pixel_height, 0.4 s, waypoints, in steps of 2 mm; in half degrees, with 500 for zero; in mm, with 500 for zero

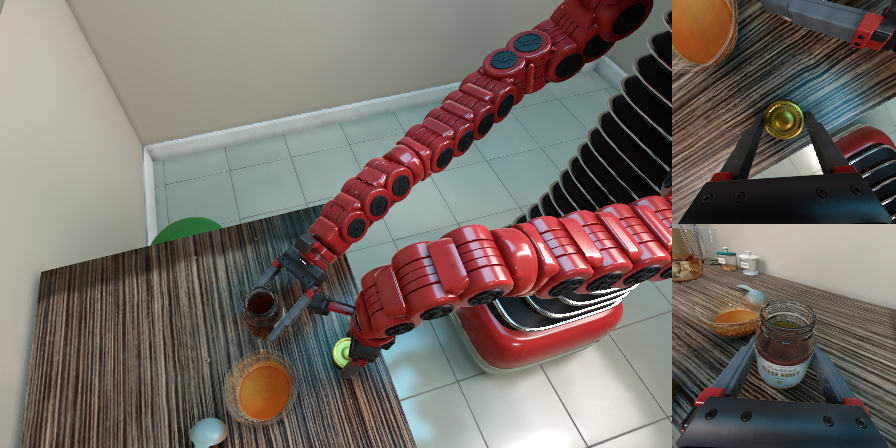R -139 700 291, -65 34 -69, -73 0 68, 69. L 19 722 239, -21 98 3, 18 1 98, 59. Camera 1488, 0 81 58, 100 1 0

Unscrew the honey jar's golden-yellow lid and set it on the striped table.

R257319392500500500490 L349353380501500500490
